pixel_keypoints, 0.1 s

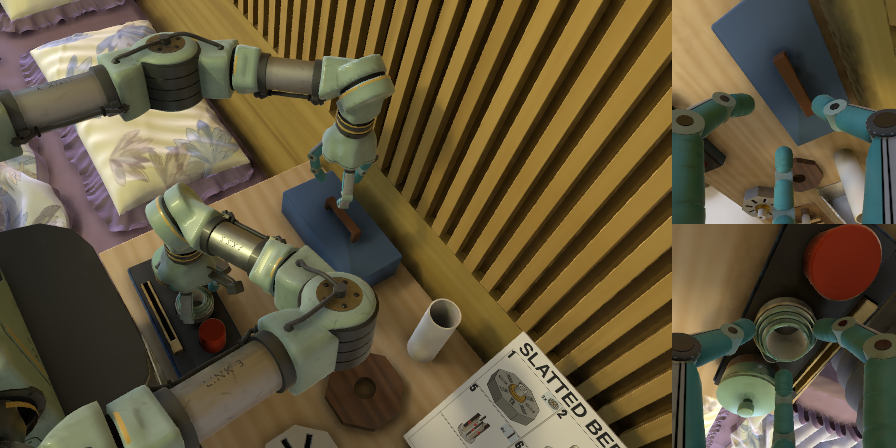R -249 122 983, -13 56 82, -84 37 -39, 57, tips 0 -36 146, 31 19 146, -32 18 146. L 8 -72 1020, -13 56 82, 82 -40 41, 57, tips 0 36 146, 32 -18 147, -32 -19 146. Camera 1741, 13 -56 -82

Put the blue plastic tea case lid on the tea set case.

R351546491379585493334614490t500499500i500500500m500500500 L514372500519429498488450501t500496500i496502500m504502500
